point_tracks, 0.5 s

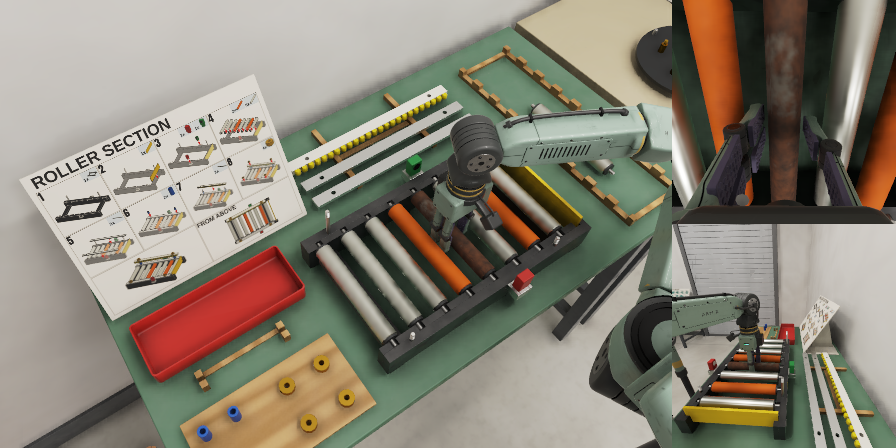R 217 15 1067, 2 54 84, 83 -48 29, 41. Base. Camera 1815, -2 -55 -84
0: (461.3, 193.2, 0.966)
1: (438.0, 238.6, 1.058)
2: (463.1, 223.1, 1.075)
base: (0.000, 0.000, 0.000)

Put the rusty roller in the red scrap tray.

0: (461.3, 193.2, 0.966)
1: (442.4, 235.8, 1.061)
2: (458.9, 225.8, 1.072)
